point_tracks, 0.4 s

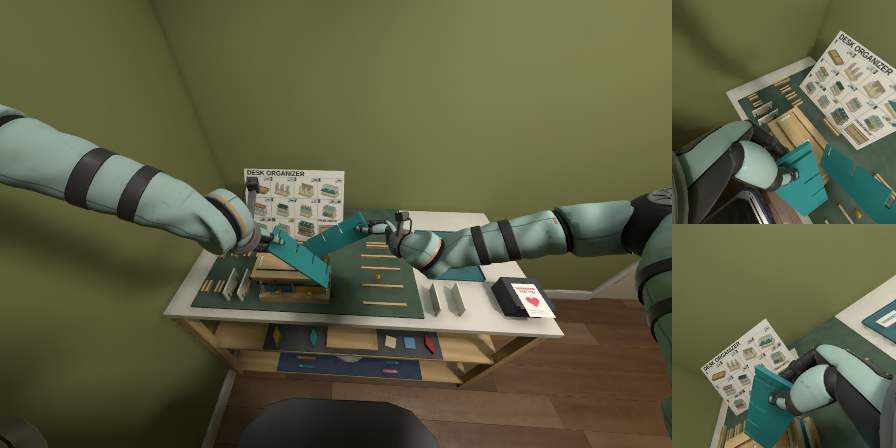R 62 8 594, -91 -5 42, 41 -31 86, 1, tips 13 32 104, 17 45 105, 3 45 105. L -131 42 504, 62 18 77, 78 -26 -57, 1, tips 12 -32 104, 17 -46 105, 3 -46 104. Base. Camera 1544, 0 -73 -68
0: (405.6, 229.1, 0.544)
1: (357.3, 227.4, 0.585)
2: (359.8, 224.9, 0.602)
3: (0.013, 0.032, 0.104)
4: (0.017, 0.045, 0.105)
5: (0.003, 0.045, 0.105)
10: (223.6, 234.0, 0.412)
11: (279.8, 240.8, 0.498)
12: (273.9, 242.7, 0.510)
13: (0.012, -0.032, 0.104)
14: (0.017, -0.046, 0.105)
15: (0.003, -0.046, 0.104)
base: (0.000, 0.000, 0.000)

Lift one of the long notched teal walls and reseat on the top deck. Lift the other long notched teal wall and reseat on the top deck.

0: (394.9, 226.9, 0.569)
1: (348.4, 225.2, 0.600)
2: (350.4, 222.1, 0.617)
3: (0.014, 0.046, 0.099)
4: (0.017, 0.038, 0.102)
5: (0.003, 0.040, 0.103)
10: (222.5, 233.5, 0.421)
11: (279.0, 238.9, 0.504)
12: (273.8, 240.6, 0.517)
13: (0.013, -0.047, 0.098)
14: (0.016, -0.037, 0.101)
15: (0.004, -0.041, 0.102)
